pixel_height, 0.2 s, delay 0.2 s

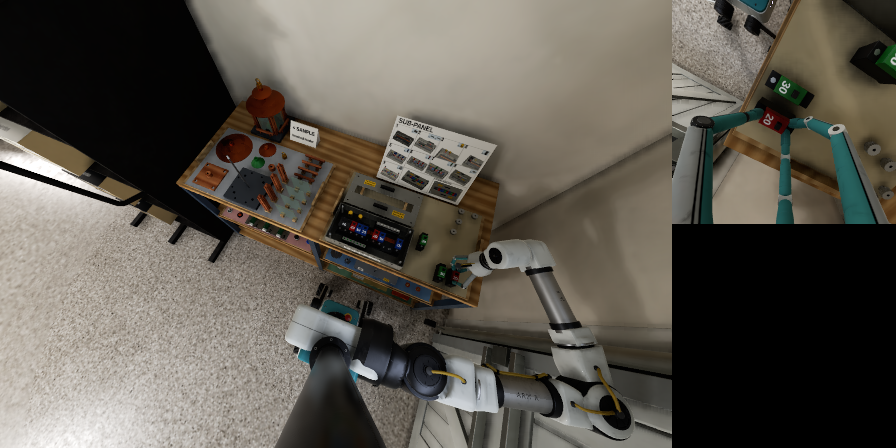R 485 920 159, 0 100 0, 39 0 92, 30, tips 0 -41 200, 9 8 201, -9 8 201. Base. Camera 990, -1 93 37, 100 1 0

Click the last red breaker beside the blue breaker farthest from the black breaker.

R456271078500500500484t500526495i487481492m511482492 B500500500
